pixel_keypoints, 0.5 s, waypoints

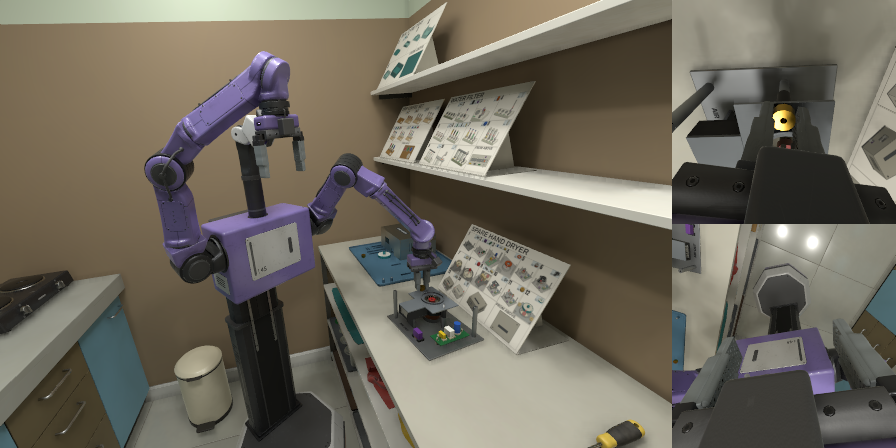R -127 -132 736, 9 95 30, -71 27 -65, 94. L 314 226 1114, 8 95 30, 99 -11 10, 22. Base. Camera 682, -8 -95 -30

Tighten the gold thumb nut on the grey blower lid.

R440339501465412501427423501 L584546499588593486582588513 B500500500
